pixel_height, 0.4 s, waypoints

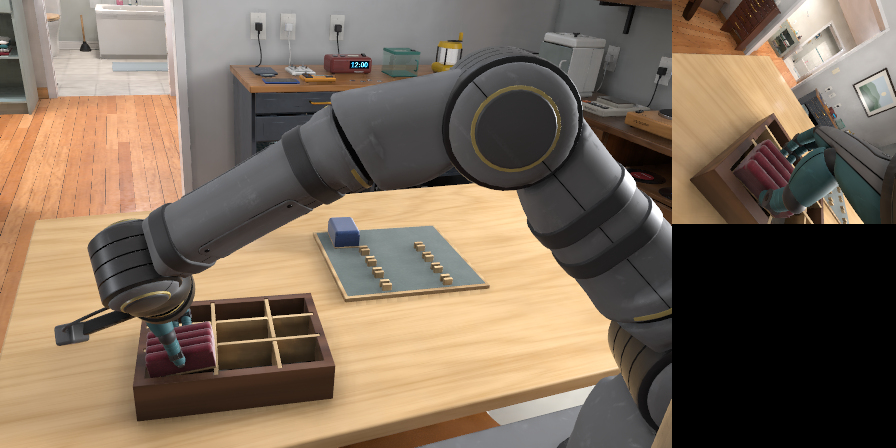R -159 417 530, 16 98 15, -24 -11 97, 43, tips 12 11 104, 18 66 105, 3 67 105. Base. Camera 503, 3 43 90, 100 -6 0

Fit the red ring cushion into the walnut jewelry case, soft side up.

R175343081500500500485t500512499i499493499m500496499
